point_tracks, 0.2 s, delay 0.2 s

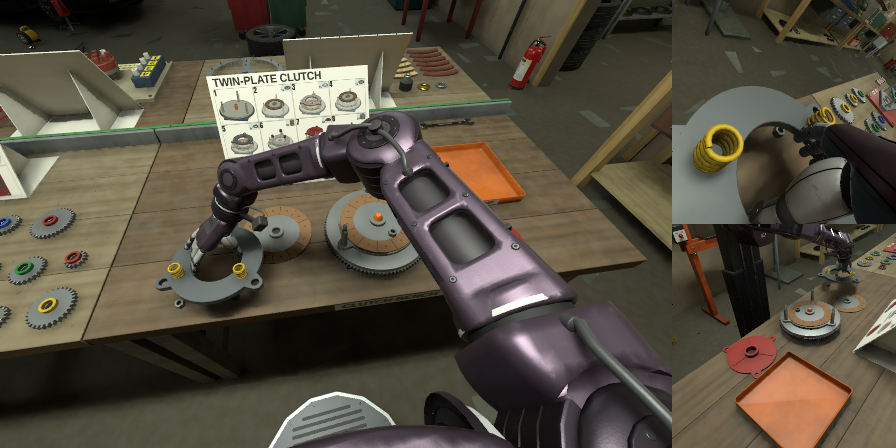R -232 71 582, 6 60 80, -88 41 -25, 78, tips 23 16 108, 20 107 93, 2 107 103, -12 99 99, -32 103 71. Base. Head -13 52. Camera 1431, 0 -61 -79
0: (201.6, 222.5, 0.486)
1: (248.6, 246.2, 0.595)
2: (203.8, 266.6, 0.570)
3: (0.023, 0.016, 0.108)
4: (0.020, 0.107, 0.093)
5: (0.002, 0.107, 0.103)
6: (-0.012, 0.099, 0.099)
7: (-0.032, 0.103, 0.071)
base: (0.000, 0.000, 0.000)
head: (-0.231, 0.907)

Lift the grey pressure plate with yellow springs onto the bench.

0: (191.2, 231.0, 0.493)
1: (239.1, 253.5, 0.602)
2: (192.9, 273.9, 0.575)
3: (0.036, -0.030, 0.091)
4: (0.025, 0.120, 0.082)
5: (-0.001, 0.124, 0.090)
6: (-0.025, 0.116, 0.086)
7: (-0.032, 0.104, 0.071)
